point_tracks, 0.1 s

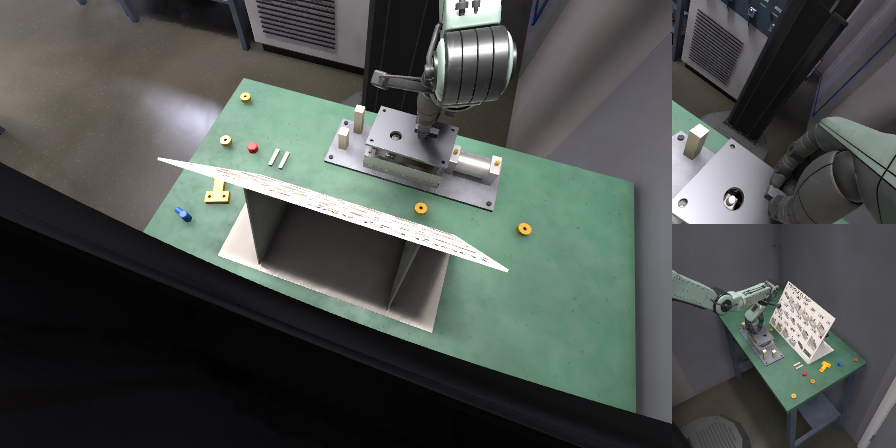R 169 -188 600, 0 40 92, 35 -86 38, 8, tips 19 42 149, 31 69 149, 9 69 150, -14 52 67. Base. Camera 1405, -1 -40 -92
0: (444.7, 70.3, 0.490)
1: (422.5, 129.2, 0.595)
2: (426.1, 118.3, 0.605)
3: (0.019, 0.042, 0.149)
4: (0.031, 0.069, 0.149)
5: (0.009, 0.069, 0.150)
6: (-0.014, 0.052, 0.067)
base: (0.000, 0.000, 0.000)

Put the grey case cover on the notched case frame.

0: (444.2, 71.3, 0.492)
1: (422.5, 127.6, 0.599)
2: (424.9, 119.7, 0.606)
3: (0.023, 0.072, 0.137)
4: (0.028, 0.056, 0.145)
5: (0.007, 0.055, 0.144)
6: (-0.014, 0.051, 0.068)
